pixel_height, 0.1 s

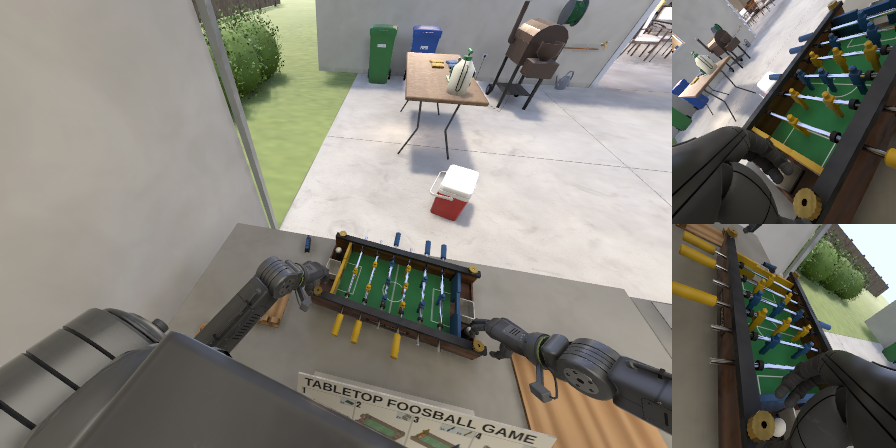R 369 616 149, 0 100 0, -47 0 88, 40, tips 13 13 104, 20 66 105, 5 66 106, -8 34 56, -18 33 51. L -55 616 302, 0 100 0, -66 0 -75, 40, tips 12 -13 104, 20 -65 105, 5 -66 105, -8 -34 55, -18 -33 50. Base. Camera 747, 0 75 66, 100 0 0

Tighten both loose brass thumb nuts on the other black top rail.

R483342130500500500501t500500500i501500500m500500500l500500500 L317285131500500500499t500500500i500500500m500500499r500500500l500500500 B500500500
